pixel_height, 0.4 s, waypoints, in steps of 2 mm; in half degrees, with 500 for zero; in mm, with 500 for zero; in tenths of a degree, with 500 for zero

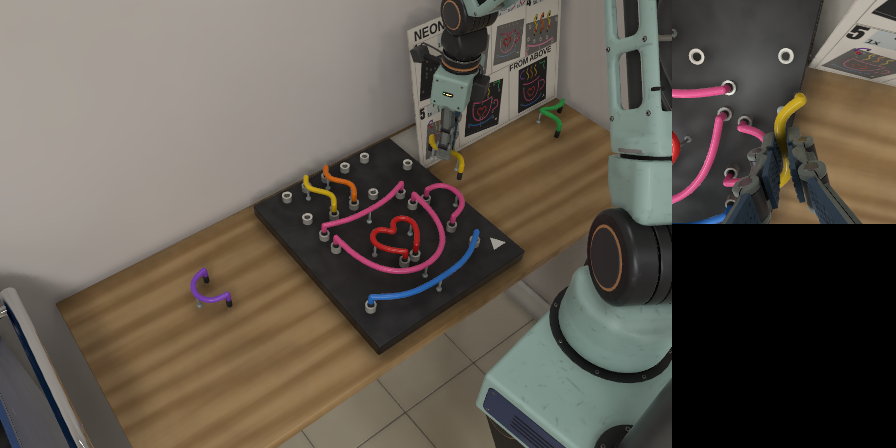R 202 799 903, 0 100 1, 45 -1 90, 9. Base. Camera 1695, 0 75 67, 100 0 0

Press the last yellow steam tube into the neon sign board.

R407155448500489500497 B500500500
